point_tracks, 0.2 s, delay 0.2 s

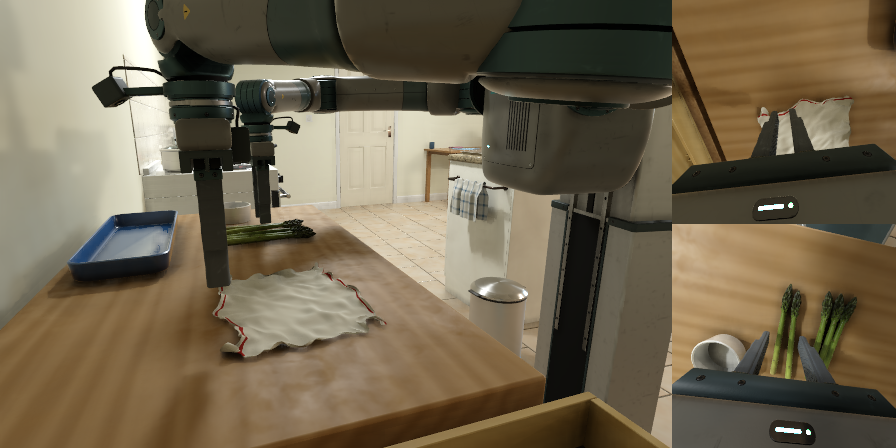R -168 -21 914, 2 97 25, 33 23 -91, 54. L -134 53 452, 2 97 24, -30 -22 93, 21. Base. Camera 235, -2 -97 -24
0: (258.5, 161.4, 0.885)
1: (259.4, 210.8, 0.948)
2: (264.7, 217.5, 0.881)
10: (206.4, 163.5, 0.423)
11: (216.3, 264.2, 0.470)
12: (217.3, 276.1, 0.433)
base: (0.000, 0.000, 0.000)

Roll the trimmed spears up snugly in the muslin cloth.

0: (257.8, 167.9, 0.886)
1: (258.7, 216.8, 0.950)
2: (264.0, 223.9, 0.882)
